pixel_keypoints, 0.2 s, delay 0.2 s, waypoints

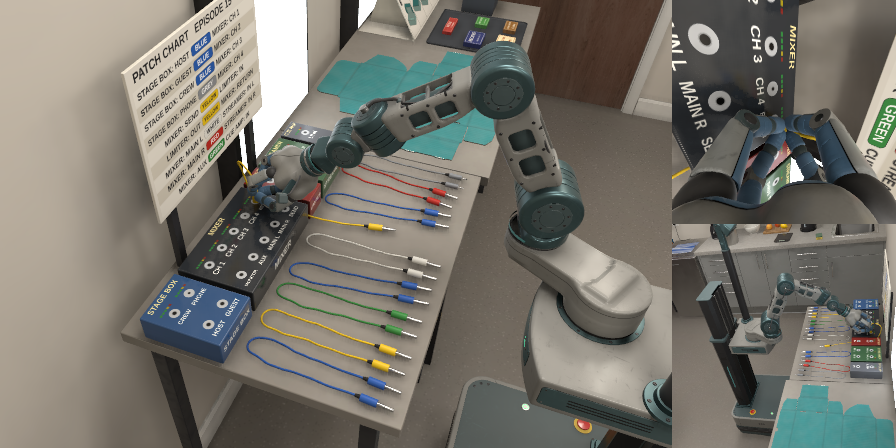R -159 -70 1267, -70 30 65, -19 -95 23, 6, tips 0 -11 155, 14 0 157, 0 14 157, -9 0 155. Base. Camera 1758, 2 -73 -68

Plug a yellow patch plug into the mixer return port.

R462417498426458497423436498t500493500i502500497m500501498r493500499
